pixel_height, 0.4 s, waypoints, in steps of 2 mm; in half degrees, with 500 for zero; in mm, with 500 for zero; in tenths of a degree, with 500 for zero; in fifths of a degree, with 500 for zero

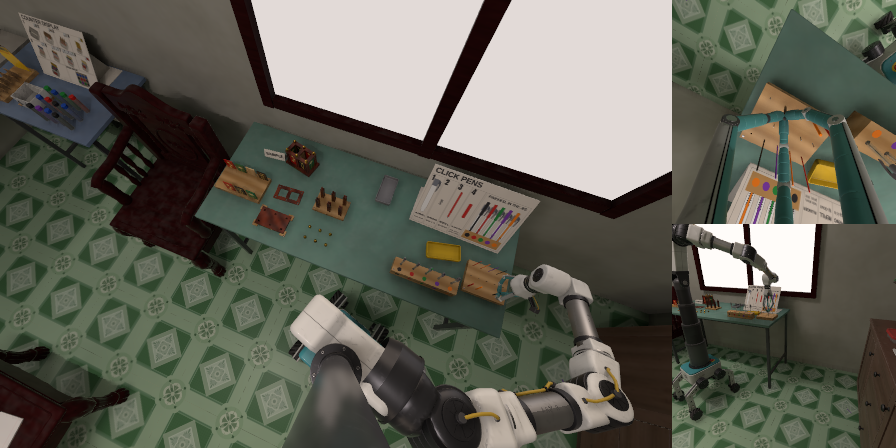R 653 1190 165, 0 100 0, -93 0 38, 1, tips 0 -6 199, 7 4 199, -5 3 199. Base. Head 39 69. Camera 2039, -1 93 36, 100 1 0

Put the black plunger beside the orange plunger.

R498292422500500500499t501508497i488493494m511494495 B500500500
